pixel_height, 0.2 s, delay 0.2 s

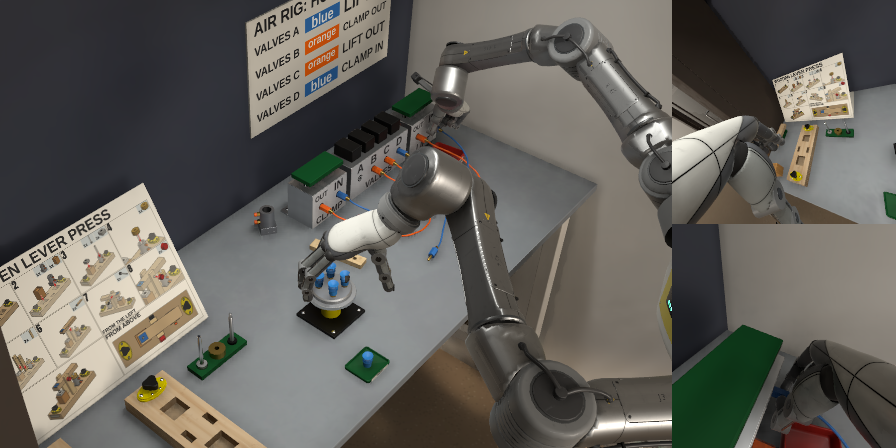R 287 1231 1848, -28 95 14, 66 8 75, 0, tips 18 39 121, 19 61 123, 7 49 68, -11 47 60. L 43 921 964, 0 100 0, 100 0 6, 104, tips 9 10 133, 25 -112 135, 6 -113 135, -11 -113 131. Base. Camera 1276, 2 64 77, 100 -3 0

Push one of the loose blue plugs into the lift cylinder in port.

R434129043500500501499t502525489i505477485m500499501r500500500 L346280355500500500500 B500500500
